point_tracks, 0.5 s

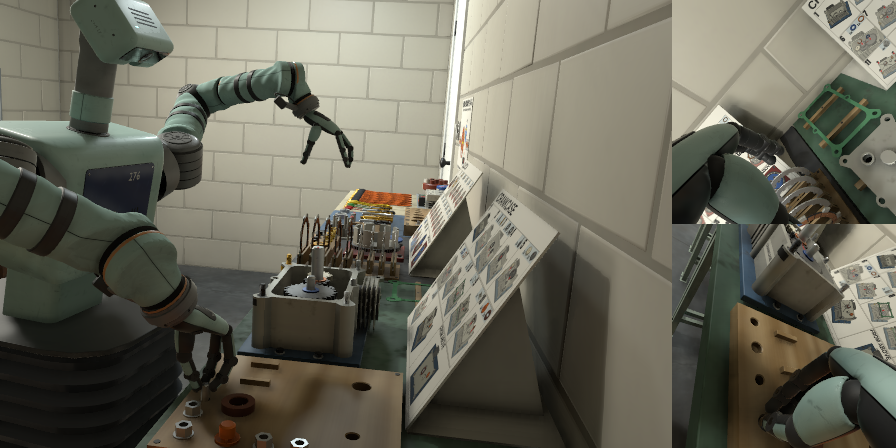R -166 196 748, -6 98 18, 73 -8 68, 2, tips 13 32 104, 18 44 105, 3 49 105. L -23 -140 1349, -6 98 18, -99 -8 11, 81, tips 13 10 103, 18 -89 104, 3 -90 105. Camera 1241, 6 -98 -18
0: (204.1, 287.7, 0.726)
1: (194.3, 382.6, 0.741)
2: (209.6, 378.2, 0.756)
3: (0.013, 0.032, 0.104)
4: (0.018, 0.044, 0.105)
5: (0.003, 0.049, 0.105)
10: (327.9, 106.3, 1.327)
11: (302.7, 159.1, 1.354)
12: (347.1, 162.2, 1.343)
13: (0.013, 0.010, 0.103)
14: (0.018, -0.089, 0.104)
15: (0.003, -0.090, 0.105)

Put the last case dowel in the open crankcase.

0: (204.3, 276.2, 0.724)
1: (195.1, 371.6, 0.739)
2: (209.3, 367.7, 0.752)
3: (0.013, 0.036, 0.103)
4: (0.018, 0.043, 0.105)
5: (0.004, 0.046, 0.104)
10: (327.8, 106.2, 1.327)
11: (302.6, 159.1, 1.354)
12: (347.0, 162.1, 1.343)
